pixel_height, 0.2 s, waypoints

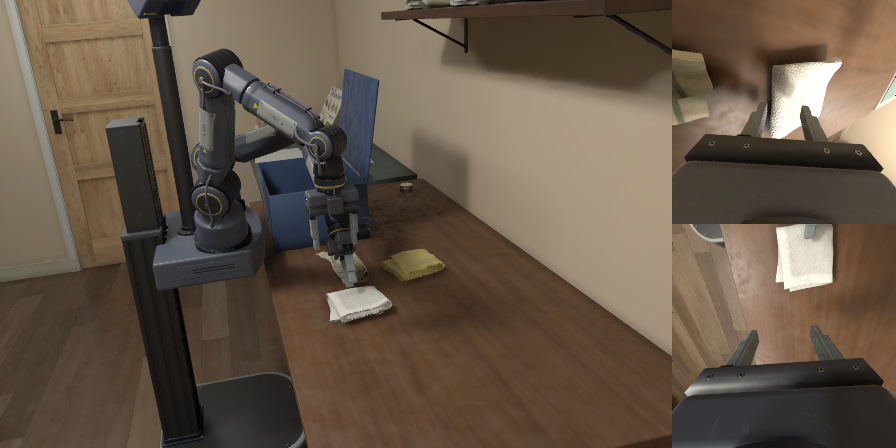R -40 481 1244, 0 100 0, 98 0 22, 75. L -14 663 1424, 12 81 -57, 17 -58 -79, 48. Base. Camera 711, -3 33 94, 100 8 0

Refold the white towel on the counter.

R334240231 L351284039500500499500 B500500500
